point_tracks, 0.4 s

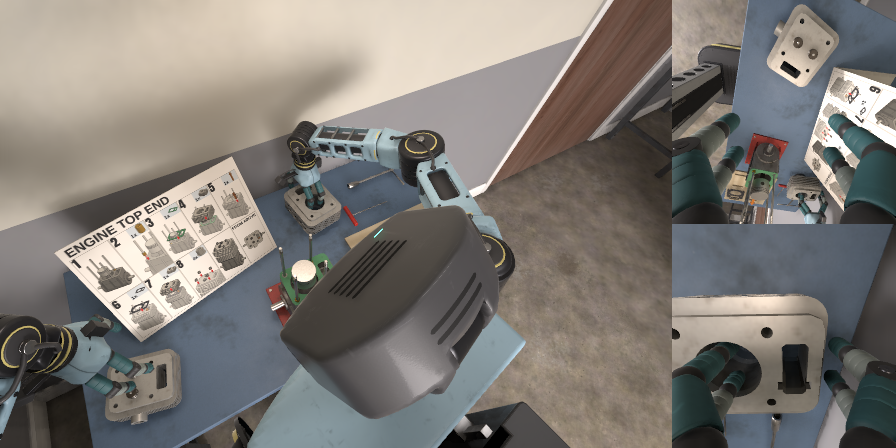R -92 -93 1062, -6 53 84, -61 -69 40, 82, tips 18 -49 131, 19 50 131, -19 49 131, -19 -49 131. L -363 223 594, 8 40 91, -74 -59 32, 82, tips 19 49 131, 19 -49 131, -19 -49 131, -19 49 131. Base. Camera 923, 6 -54 -84
0: (303.8, 165.4, 0.961)
1: (314.4, 203.5, 1.042)
2: (295.0, 181.2, 1.082)
3: (0.018, -0.049, 0.131)
4: (0.019, 0.050, 0.131)
5: (-0.019, 0.049, 0.131)
6: (-0.019, -0.049, 0.131)
10: (64.5, 349.5, 0.485)
11: (104.0, 334.0, 0.611)
12: (137.0, 376.9, 0.578)
13: (0.019, 0.049, 0.131)
14: (0.019, -0.049, 0.131)
15: (-0.019, -0.049, 0.131)
16: (-0.019, 0.049, 0.131)
base: (0.000, 0.000, 0.000)

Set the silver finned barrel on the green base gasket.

0: (303.8, 165.3, 0.961)
1: (312.8, 201.6, 1.045)
2: (296.4, 182.9, 1.079)
3: (0.019, -0.040, 0.131)
4: (0.019, 0.041, 0.131)
5: (-0.019, 0.043, 0.131)
6: (-0.019, -0.042, 0.131)
10: (64.5, 349.5, 0.485)
11: (104.0, 333.9, 0.611)
12: (137.0, 376.9, 0.578)
13: (0.019, 0.050, 0.131)
